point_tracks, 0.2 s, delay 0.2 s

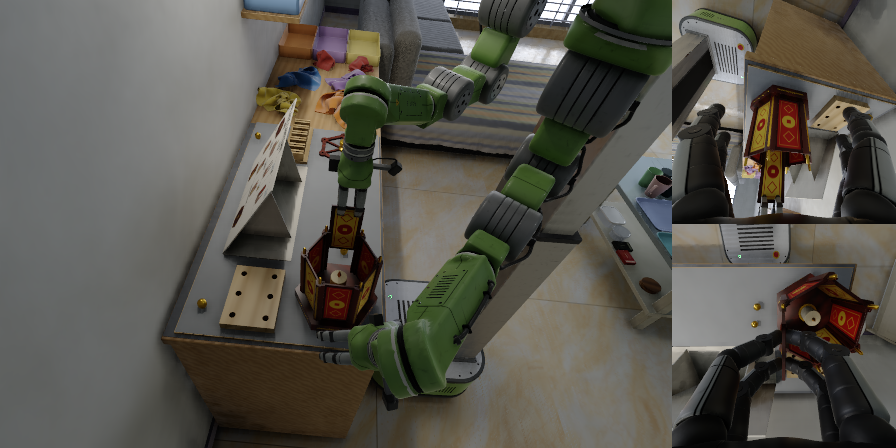R 29 -35 803, -9 68 73, -4 73 -68, 0, tips 18 -6 145, 18 7 146, -18 6 145, -18 -7 145. L 48 215 677, -17 22 96, -98 10 -19, 126, tips 18 74 147, 18 -74 147, -18 -74 147, -18 74 147. Base. Camera 1645, 8 -67 -74
0: (354.8, 164.0, 0.716)
1: (348.1, 203.9, 0.810)
2: (347.9, 210.2, 0.797)
3: (0.018, -0.006, 0.145)
4: (0.018, 0.007, 0.146)
5: (-0.018, 0.006, 0.145)
6: (-0.018, -0.007, 0.145)
10: (379.4, 345.3, 0.562)
11: (322.5, 344.8, 0.663)
12: (397.9, 332.4, 0.691)
13: (0.018, 0.074, 0.147)
14: (0.018, -0.074, 0.147)
15: (-0.018, -0.074, 0.147)
16: (-0.018, 0.074, 0.147)
base: (0.000, 0.000, 0.000)

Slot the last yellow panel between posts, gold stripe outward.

0: (353.8, 168.3, 0.723)
1: (347.3, 207.4, 0.818)
2: (347.1, 213.7, 0.804)
3: (0.018, 0.024, 0.124)
4: (0.018, -0.036, 0.113)
5: (-0.018, -0.035, 0.113)
6: (-0.018, 0.034, 0.113)
10: (379.3, 345.3, 0.562)
11: (322.5, 344.8, 0.663)
12: (397.9, 332.4, 0.691)
